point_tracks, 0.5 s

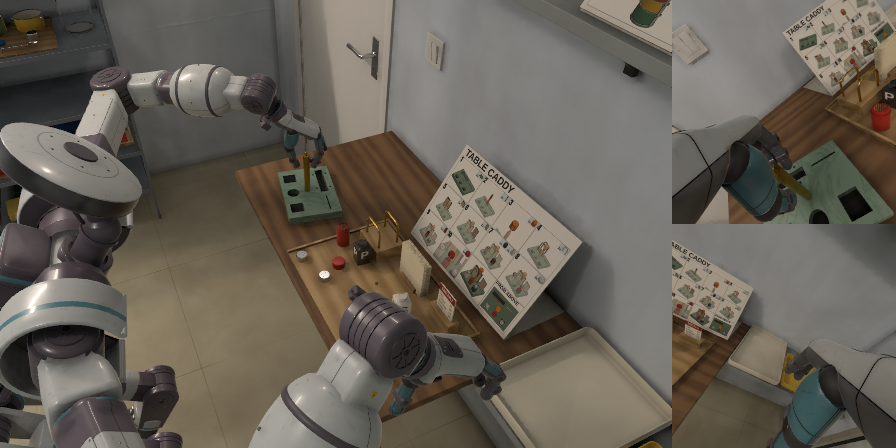R 162 263 879, 0 74 67, 96 -19 21, 119, tips 21 -13 152, 30 130 154, 6 130 155. L -91 -186 1675, -1 75 66, -97 15 -18, 29, tips 21 -33 153, 34 -82 155, 9 -83 154. Camera 1122, 0 -74 -67
0: (450.1, 346.9, 0.798)
1: (397.6, 404.5, 0.864)
2: (480.3, 382.1, 0.893)
3: (0.021, -0.013, 0.152)
4: (0.030, 0.130, 0.154)
5: (0.006, 0.130, 0.155)
10: (302.8, 125.1, 1.596)
11: (295.8, 161.2, 1.671)
12: (312.2, 159.1, 1.680)
13: (0.021, -0.033, 0.153)
14: (0.034, -0.082, 0.155)
15: (0.009, -0.083, 0.154)

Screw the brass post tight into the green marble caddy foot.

0: (450.6, 347.3, 0.798)
1: (397.9, 404.8, 0.864)
2: (480.7, 382.4, 0.893)
10: (303.0, 125.4, 1.593)
11: (300.8, 164.9, 1.657)
12: (308.3, 156.0, 1.690)
15: (0.009, -0.083, 0.155)
